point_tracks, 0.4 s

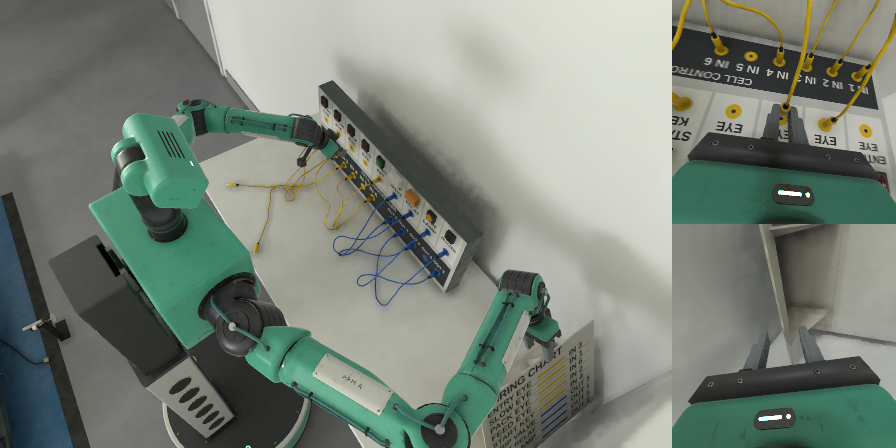R 469 289 1060, 41 75 52, -47 -31 82, 44. L 17 -245 1547, 53 15 83, -54 -70 47, 12. Base. Camera 2127, 0 -57 -82
0: (528.3, 314.7, 0.997)
1: (549.9, 355.9, 1.033)
2: (526.8, 341.0, 1.086)
10: (319.9, 139.5, 1.447)
11: (337.3, 147.3, 1.555)
12: (342.5, 153.2, 1.540)
base: (0.000, 0.000, 0.000)

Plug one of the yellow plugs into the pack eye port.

0: (528.2, 314.7, 0.997)
1: (549.9, 355.9, 1.033)
2: (526.7, 341.1, 1.086)
10: (322.4, 138.1, 1.450)
11: (340.7, 147.1, 1.554)
12: (343.9, 150.8, 1.545)
